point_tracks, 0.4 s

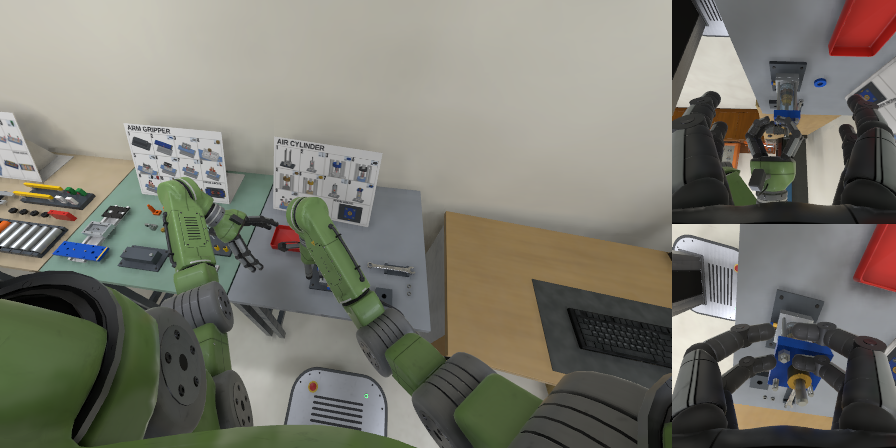R -63 127 751, 0 59 81, -12 -80 58, 15, tips 18 -15 131, 18 15 131, -18 16 131, -18 -16 131. L -217 63 733, 64 53 56, 15 -80 58, 126, tips 18 74 147, 18 -74 147, -18 -74 147, -18 74 147. Base. Camera 833, 0 -59 -81
0: (311.5, 244.0, 0.654)
1: (314.9, 269.4, 0.741)
2: (314.2, 259.2, 0.761)
3: (0.018, -0.015, 0.131)
4: (0.018, 0.015, 0.131)
5: (-0.018, 0.016, 0.131)
6: (-0.018, -0.016, 0.131)
10: (227.4, 223.0, 0.666)
11: (270.1, 224.4, 0.776)
12: (254.6, 266.0, 0.691)
13: (0.018, 0.074, 0.147)
14: (0.018, -0.074, 0.147)
15: (-0.018, -0.074, 0.147)
16: (-0.018, 0.074, 0.147)
base: (0.000, 0.000, 0.000)

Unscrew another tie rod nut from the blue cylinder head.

0: (311.5, 244.4, 0.653)
1: (314.9, 268.4, 0.743)
2: (314.2, 260.3, 0.759)
3: (0.018, -0.010, 0.131)
4: (0.018, 0.011, 0.131)
5: (-0.018, 0.012, 0.131)
6: (-0.018, -0.012, 0.131)
10: (227.3, 223.0, 0.666)
11: (270.1, 224.5, 0.776)
12: (254.5, 266.0, 0.691)
